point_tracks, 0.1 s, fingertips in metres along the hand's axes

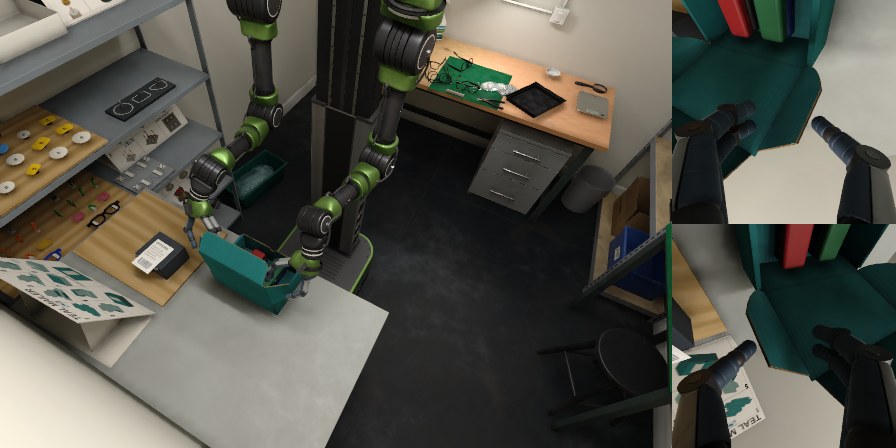R -412 63 1146, 8 98 18, 89 1 -45, 62, tips 0 -40 145, 12 39 147, -12 39 147. L -163 182 1077, -69 61 39, 67 74 3, 61, tips 0 40 145, 12 -39 147, -12 -39 146. Base. Camera 1979, 6 -59 -80
0: (196.7, 205.0, 1.124)
1: (193.0, 242.8, 1.164)
2: (212.3, 243.6, 1.128)
3 thumb: (0.000, -0.040, 0.145)
4 index: (0.012, 0.039, 0.147)
5 middle: (-0.012, 0.039, 0.147)
10: (306.2, 261.7, 1.031)
11: (288.5, 295.4, 1.079)
12: (269.7, 274.9, 1.076)
13 thumb: (0.000, 0.040, 0.145)
14 index: (0.012, -0.039, 0.147)
15 middle: (-0.012, -0.039, 0.146)
base: (0.000, 0.000, 0.000)

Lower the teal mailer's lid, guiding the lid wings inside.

0: (188.6, 201.5, 1.117)
1: (191.9, 240.2, 1.160)
2: (206.5, 239.0, 1.109)
3 thumb: (0.000, -0.039, 0.145)
5 middle: (-0.012, 0.038, 0.147)
10: (311.5, 265.7, 1.014)
11: (289.9, 294.5, 1.073)
12: (271.3, 274.5, 1.053)
13 thumb: (0.000, 0.039, 0.145)
15 middle: (-0.012, -0.039, 0.147)
